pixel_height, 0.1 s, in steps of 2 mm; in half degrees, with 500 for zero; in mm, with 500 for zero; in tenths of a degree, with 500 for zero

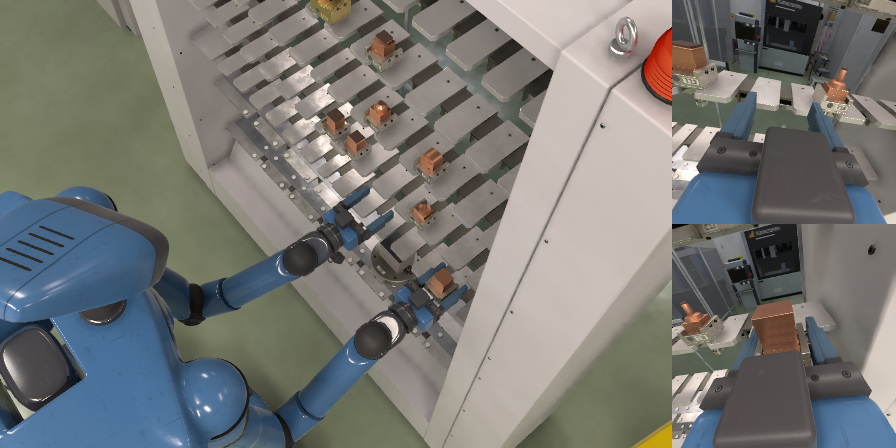R 220 1471 680, 78 0 62, 62 0 -78, 59. L 63 1474 876, 78 0 63, 63 0 -78, 74. Base. Camera 2596, -2 87 49, 100 2 0

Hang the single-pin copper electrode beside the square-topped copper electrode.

R450279564500500500481 L389217562500500500500 B500500500
